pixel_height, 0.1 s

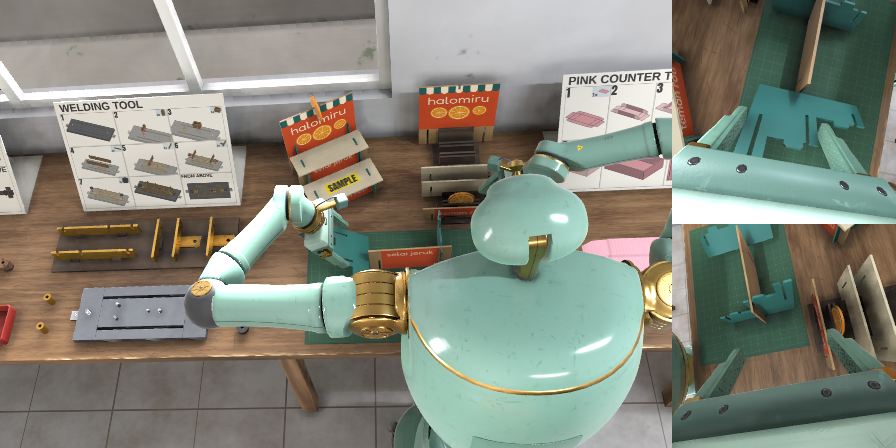R 209 1353 821, -53 85 0, 0 1 100, 107. L -120 1410 787, 46 89 1, 1 1 -100, 93. Base. Camera 1507, -8 86 51, 100 10 0

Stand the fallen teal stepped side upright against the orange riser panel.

R487210154500500500500 L345242104500500518490 B500500500
